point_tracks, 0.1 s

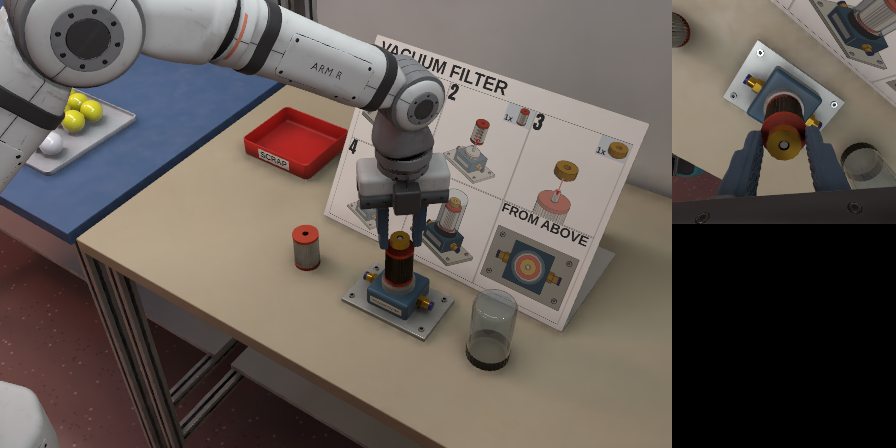R 86 17 977, 3 74 67, 100 -8 4, 34. Base. Camera 799, -3 -74 -67
0: (401.9, 164.7, 0.897)
1: (379.2, 237.6, 0.976)
2: (419.1, 234.3, 0.978)
base: (0.000, 0.000, 0.000)

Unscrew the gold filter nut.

0: (402.0, 165.4, 0.898)
1: (380.4, 231.6, 0.987)
2: (418.4, 241.6, 0.970)
